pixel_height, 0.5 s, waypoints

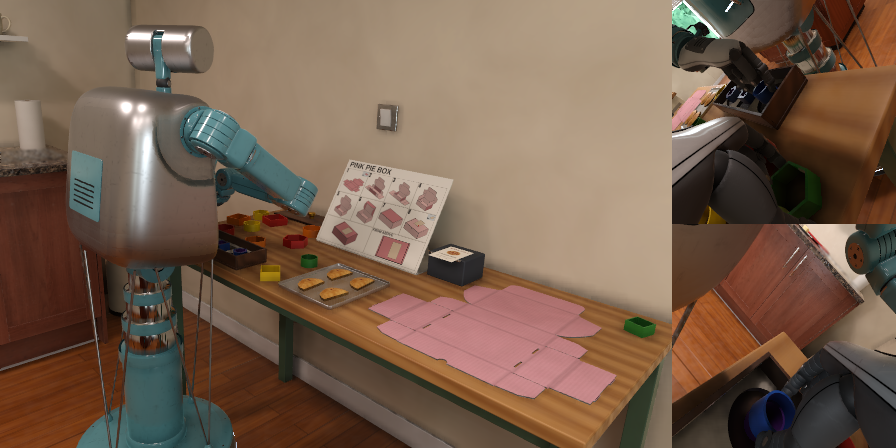R -409 517 1656, -3 100 4, -82 -5 56, 23, tips 15 20 124, 14 72 125, 7 44 63. L -435 539 1844, 0 100 0, -34 0 94, 41, tips 15 -8 124, 15 -85 125, 6 -44 74. Base. Camera 562, 1 28 96, 100 -4 0

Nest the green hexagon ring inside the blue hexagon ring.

R202234032500500500485t501514497i502486497m500500500 L207221023500500500501t500500500i500500500m500500499 B500500500
